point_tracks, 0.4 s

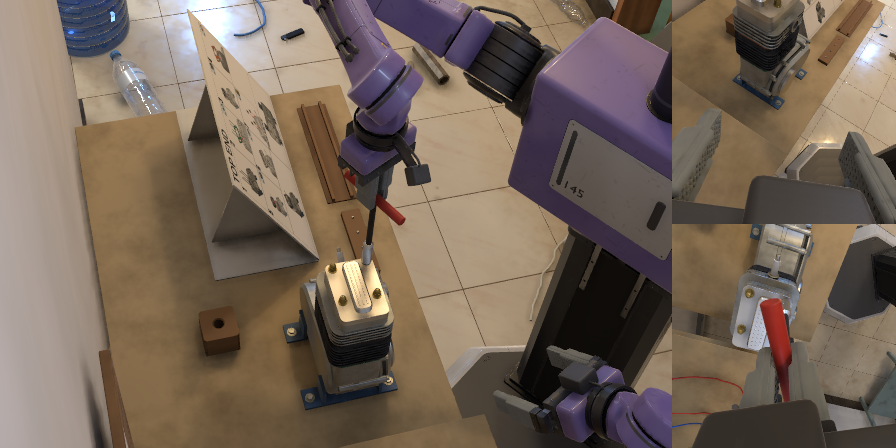R 50 -42 1453, -5 60 80, 74 -52 43, 13. L 256 205 1392, -56 -15 82, 75 -51 42, 94. Base. Camera 1592, 5 -59 -80
0: (378.3, 134.1, 1.357)
1: (362.5, 198.4, 1.445)
2: (379.8, 186.4, 1.460)
10: (599.6, 405.3, 1.294)
11: (558.9, 354.5, 1.416)
12: (500.3, 403.8, 1.368)
base: (0.000, 0.000, 0.000)

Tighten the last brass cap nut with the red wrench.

0: (380.0, 132.9, 1.357)
1: (363.8, 190.8, 1.452)
2: (382.0, 190.3, 1.454)
10: (600.0, 405.3, 1.294)
11: (559.2, 354.4, 1.416)
12: (500.6, 403.7, 1.368)
